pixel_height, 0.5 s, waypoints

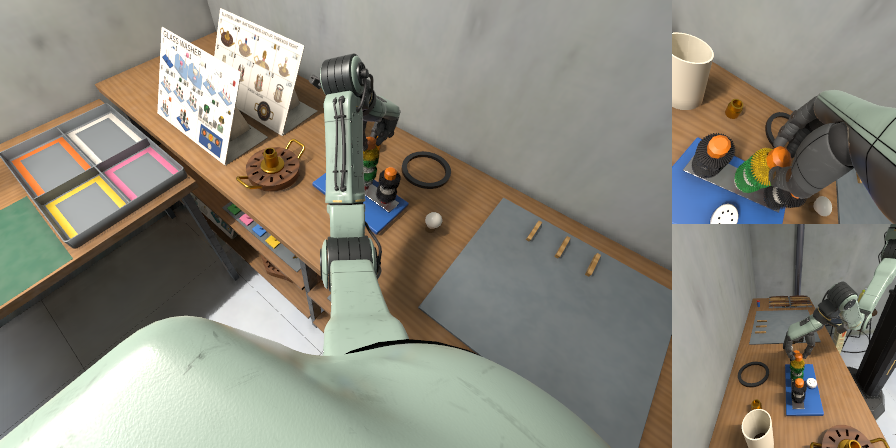R 90 557 646, -1 100 0, 75 1 66, 24, tips 19 35 148, 30 79 150, 8 77 149, -13 50 70. Base. Camera 767, 0 82 57, 100 0 0

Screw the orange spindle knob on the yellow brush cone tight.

R369139212499545498502t500498500i500502500m500501500r499500501 B500500500
